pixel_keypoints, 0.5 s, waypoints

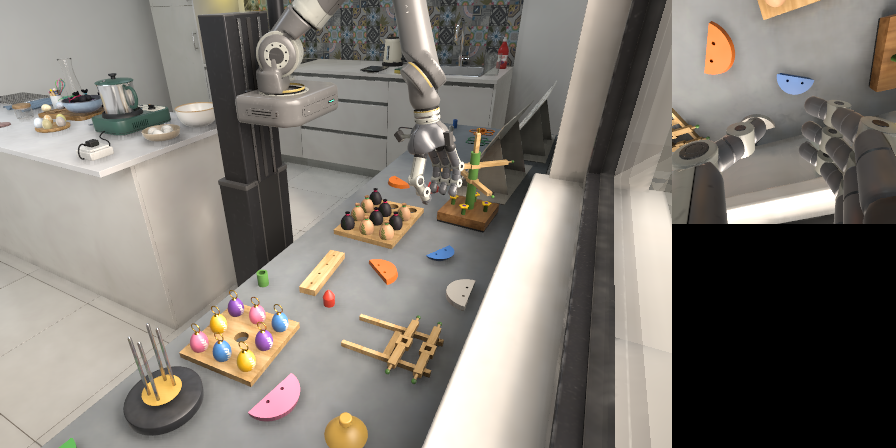R 248 -84 1066, 19 90 39, 75 -39 53, 41, tips 0 -33 176, 30 31 178, 0 31 178, -30 30 178. Base. Camera 1451, -3 -88 -48

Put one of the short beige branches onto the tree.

R593432425580509439608502414t500500500i500500500m500500500r500500500 B500500500
